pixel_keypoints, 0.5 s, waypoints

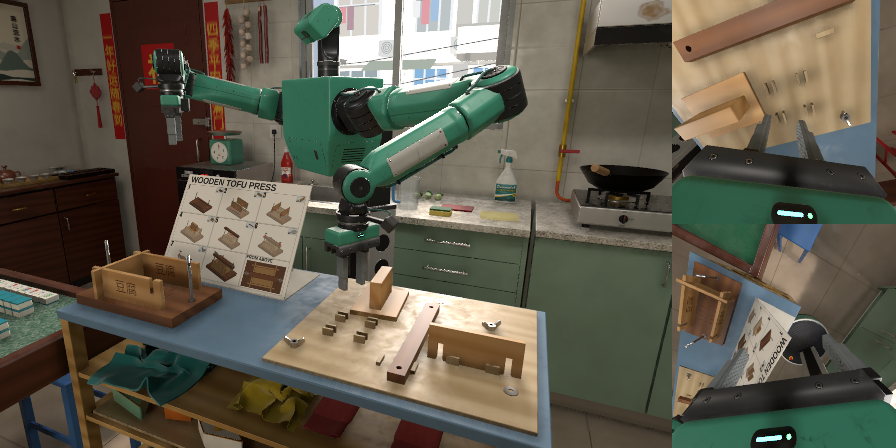R -466 -248 1267, -1 96 27, -21 -27 94, 110. L 34 121 919, -1 96 27, -78 17 -60, 37. Base. Camera 476, 0 -96 -27

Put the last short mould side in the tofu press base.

R336308500337375500343369500 L572521420561617416576602429 B500500500
